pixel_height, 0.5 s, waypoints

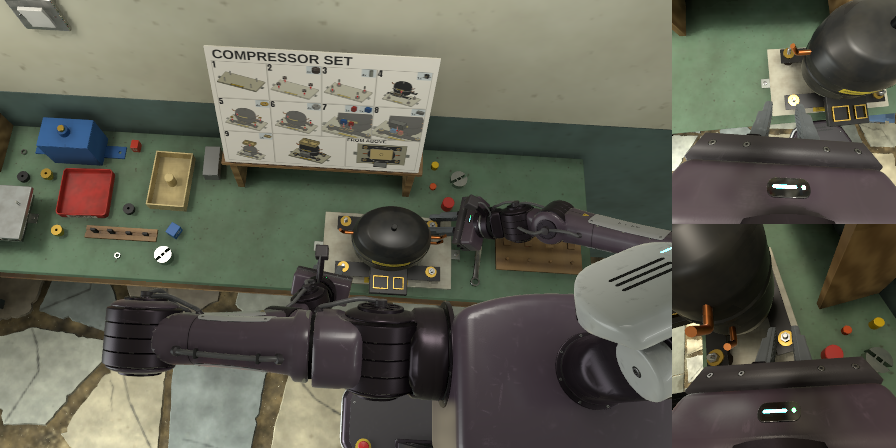R 227 1281 433, -72 66 21, 27 -1 96, 21. L -14 1210 308, 13 82 56, 97 0 -23, 32. Base. Camera 1339, 0 95 32, 100 0 0

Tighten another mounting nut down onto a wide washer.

R433223057500432499500 L328269129 B500500500
